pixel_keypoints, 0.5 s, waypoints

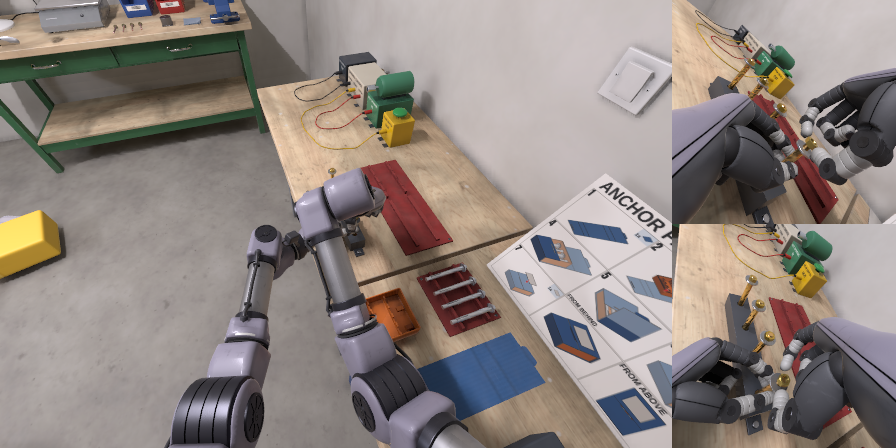R 49 -10 718, 0 62 79, 36 -73 58, 12, tips 16 28 108, 23 66 109, 5 44 74, -11 40 66, -27 38 60. L 43 5 743, 99 8 14, 2 78 -62, 4, tips 15 -37 124, 21 -56 125, 5 -57 126, -12 -43 56, -28 -40 51. Base. Head -16 52. Camera 1457, 0 -62 -78

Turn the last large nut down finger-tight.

R523436503523496507516485499t500500500i501500500m500500500r500500499l500500500 L468496500516506503516498497t504481493i499508497m500512494r500500500l500500500 B500500500
